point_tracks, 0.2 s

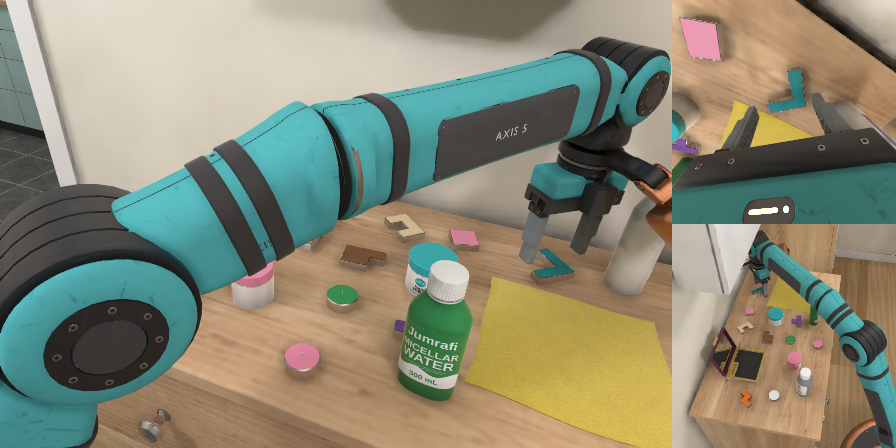R 295 33 648, -5 84 54, 95 -13 29, 75. Camera 404, 5 -84 -54
0: (582.6, 166.6, 0.583)
1: (524.2, 252.2, 0.634)
2: (581.7, 242.2, 0.661)

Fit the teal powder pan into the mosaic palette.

0: (578.9, 182.0, 0.594)
1: (521.8, 265.1, 0.645)
2: (578.5, 254.6, 0.672)
